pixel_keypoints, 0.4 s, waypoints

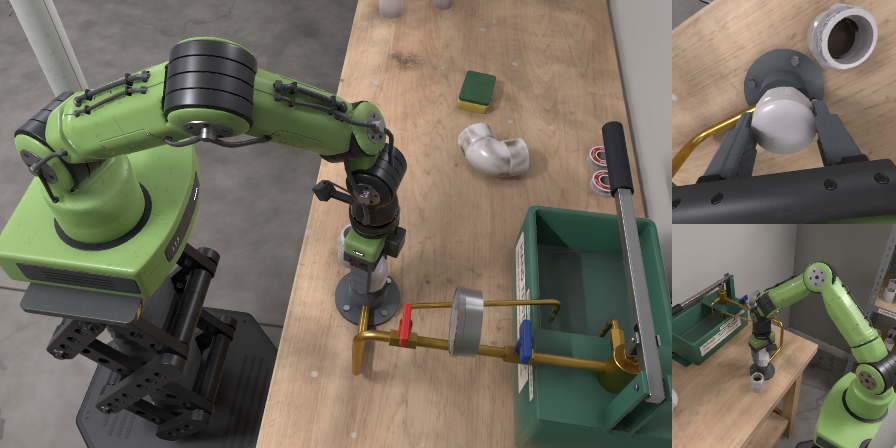R 53 71 974, 0 60 80, 44 -72 54, 56. Camera 914, 0 -60 -80

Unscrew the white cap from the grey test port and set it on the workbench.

R535496498543588502522541496
